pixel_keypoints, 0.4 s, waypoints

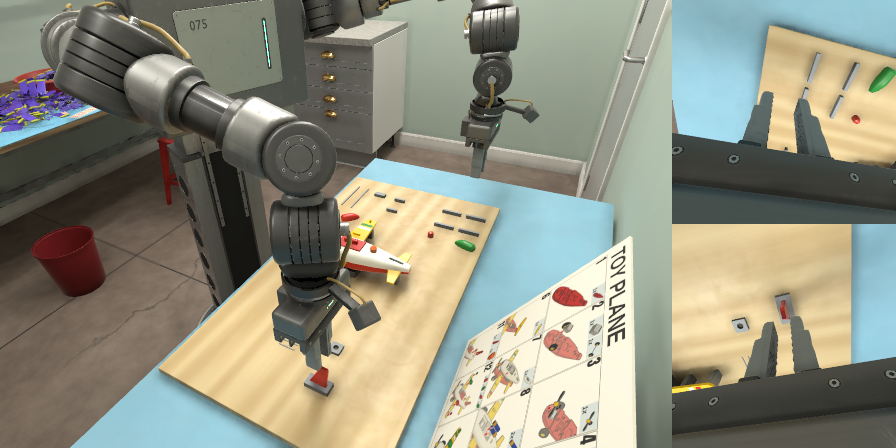R -24 179 583, 4 82 57, -49 51 -71, 16. L 316 -122 942, 5 82 56, -49 51 -71, 24. Camera 1364, -4 -82 -56

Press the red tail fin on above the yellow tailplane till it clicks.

R477618520491692523475728512 L648340500
